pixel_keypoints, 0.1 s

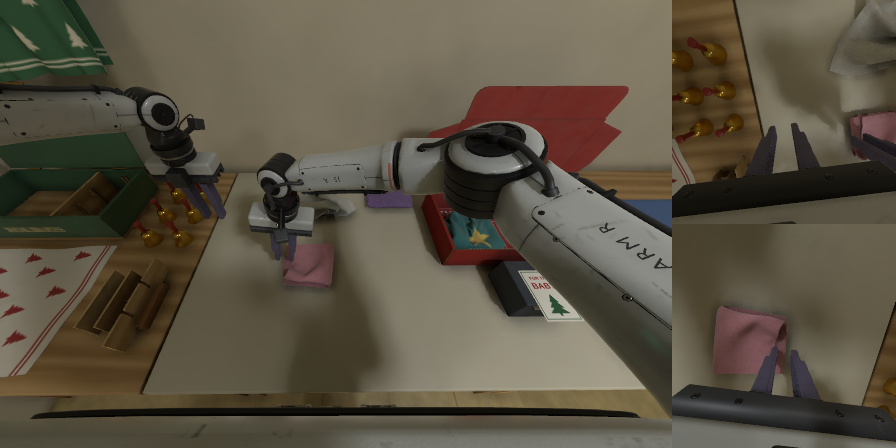R -133 81 585, -14 64 76, -99 -10 -10, 23. L -315 -29 579, -1 64 77, 100 1 0, 28. Base. Head 0 50. Camera 549, 0 -64 -77

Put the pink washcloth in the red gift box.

R447497482456542485439540484 L356426500387482500369482500 B500500500 E500500
